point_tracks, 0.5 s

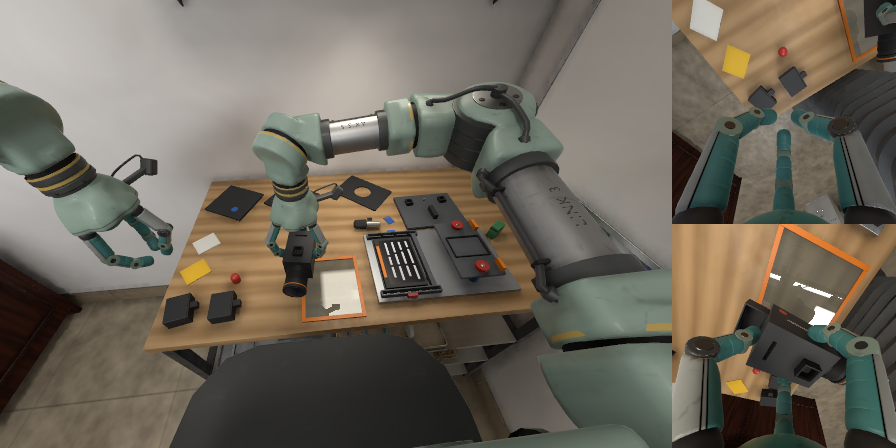R -78 47 539, 0 69 72, -5 72 -69, 60, tips 0 -37 146, 34 20 146, -34 20 146. L -320 46 431, 17 67 72, 98 -19 -6, 20, tips 0 18 147, 16 -9 147, -15 -9 147. Base. Head -6 46. Camera 1340, 0 -69 -72
0: (293.0, 203.1, 0.453)
1: (302.4, 230.6, 0.567)
2: (297.0, 259.1, 0.511)
3: (0.000, -0.037, 0.146)
4: (0.034, 0.020, 0.146)
5: (-0.034, 0.020, 0.146)
10: (92.9, 199.1, 0.344)
11: (164.2, 247.2, 0.430)
12: (142.9, 251.5, 0.432)
13: (0.000, 0.018, 0.147)
14: (0.016, -0.009, 0.147)
15: (-0.015, -0.009, 0.147)
base: (0.000, 0.000, 0.000)
head: (-0.100, 0.799)

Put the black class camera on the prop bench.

0: (263.4, 225.8, 0.478)
1: (275.3, 250.3, 0.587)
2: (273.3, 273.7, 0.541)
3: (0.000, -0.013, 0.138)
4: (0.001, 0.001, 0.131)
5: (-0.001, 0.003, 0.132)
10: (93.0, 199.1, 0.344)
11: (164.1, 247.3, 0.430)
12: (143.1, 251.5, 0.432)
14: (0.015, -0.009, 0.147)
15: (-0.016, -0.009, 0.147)
head: (-0.100, 0.796)
